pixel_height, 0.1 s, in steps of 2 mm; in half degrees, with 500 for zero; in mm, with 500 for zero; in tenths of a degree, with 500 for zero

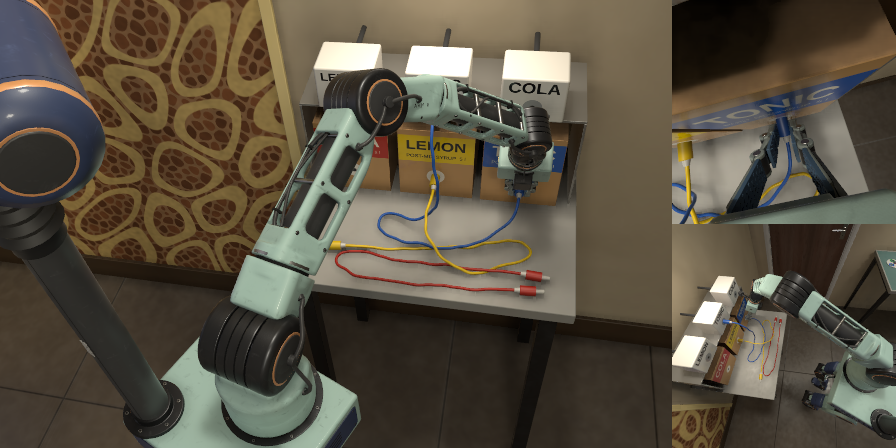R 270 1064 990, 9 91 40, 98 -1 -22, 19. Base. Camera 1960, -8 75 65, 99 10 0

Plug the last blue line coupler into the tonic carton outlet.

R519187448499500501514 B500500500
